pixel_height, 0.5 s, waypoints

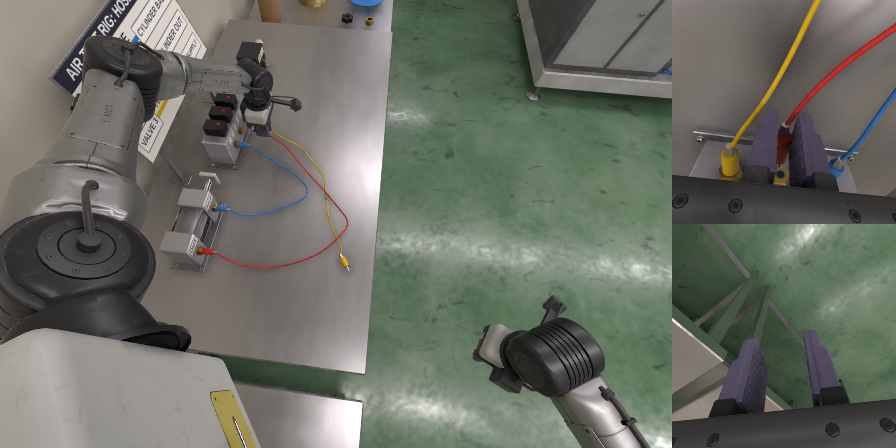R 272 591 33, 3 100 4, 84 0 -54, 34. L -211 711 655, -6 100 1, -13 0 -99, 14. Base. Head 58 64. Camera 769, 0 90 44, 100 0 0

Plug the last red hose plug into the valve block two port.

R492356177 L261129055500500500486 B500500501 E500500
